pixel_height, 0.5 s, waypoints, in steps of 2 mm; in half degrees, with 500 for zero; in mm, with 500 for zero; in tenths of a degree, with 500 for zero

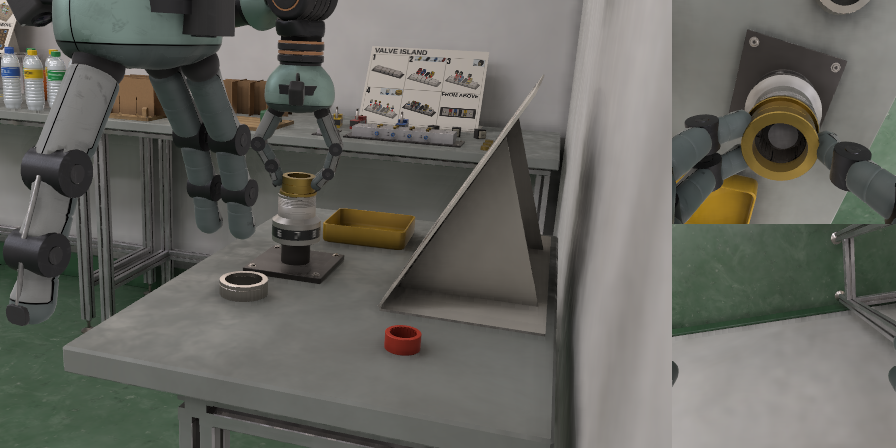R -90 107 340, 0 100 0, 39 0 92, 126, tips 0 -75 146, 12 74 147, -12 74 147. L -44 193 934, 0 100 0, -100 0 6, 35, tips 0 26 145, 12 -27 146, -12 -26 146. Base. Camera 1170, 1 27 96, 100 -4 0

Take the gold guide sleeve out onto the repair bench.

R146241532 L297169493501500500485t500467484i500528490m500528490 B500499500
